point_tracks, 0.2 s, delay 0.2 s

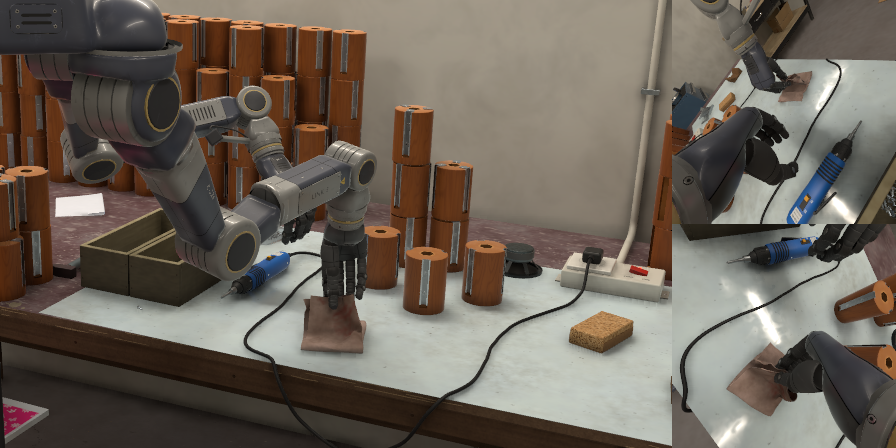R -5 127 1777, -1 99 -13, -8 13 99, 0, tips 15 41 126, 22 54 126, 4 50 127, -12 47 122, -28 48 109. L -104 15 1949, -4 95 30, -64 -26 72, 40, tips 15 -19 125, 21 -74 126, 4 -74 125, -12 -75 122, -28 -77 109. Camera 718, 4 -95 -30
0: (333.0, 228.0, 1.792)
1: (332.5, 299.4, 1.767)
2: (331.7, 300.1, 1.786)
3: (0.015, 0.041, 0.126)
4: (0.022, 0.054, 0.126)
5: (0.004, 0.050, 0.127)
6: (-0.012, 0.047, 0.122)
7: (-0.028, 0.048, 0.109)
10: (279.5, 167.2, 1.913)
11: (267.9, 226.8, 1.970)
12: (287.8, 235.4, 1.927)
13: (0.015, -0.019, 0.125)
14: (0.021, -0.074, 0.126)
15: (0.004, -0.074, 0.125)
16: (-0.012, -0.075, 0.122)
17: (-0.028, -0.077, 0.109)

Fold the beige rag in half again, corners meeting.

0: (333.7, 231.7, 1.802)
1: (333.0, 302.6, 1.774)
2: (332.3, 303.5, 1.794)
3: (0.016, 0.052, 0.123)
4: (0.021, 0.047, 0.124)
5: (0.004, 0.046, 0.125)
7: (-0.028, 0.049, 0.109)
10: (279.5, 167.2, 1.913)
11: (267.8, 226.8, 1.971)
12: (287.8, 235.4, 1.927)
15: (0.004, -0.075, 0.126)
17: (-0.027, -0.077, 0.109)
